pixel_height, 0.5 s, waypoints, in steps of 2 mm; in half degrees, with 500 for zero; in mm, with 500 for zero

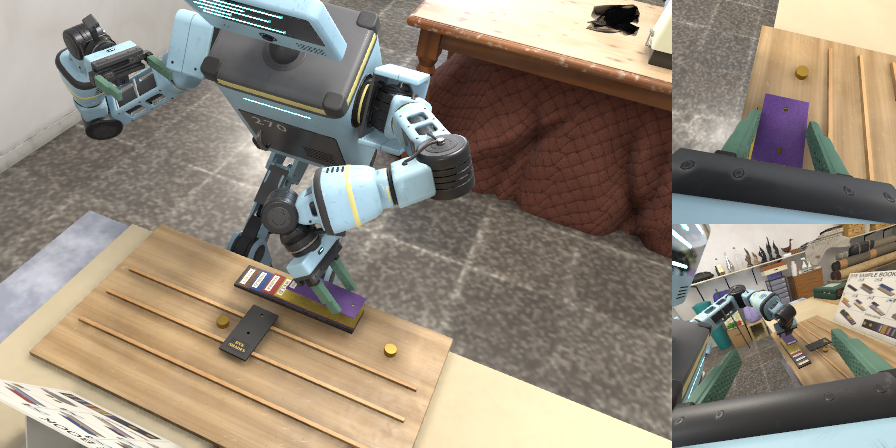R -341 643 1107, 74 7 -67, -67 4 -74, 110. L 87 889 782, 60 74 -31, -46 0 -89, 57. Camera 1723, 6 67 74, 100 -8 0

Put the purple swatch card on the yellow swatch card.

R142082540500500500500 L340297409501494500490
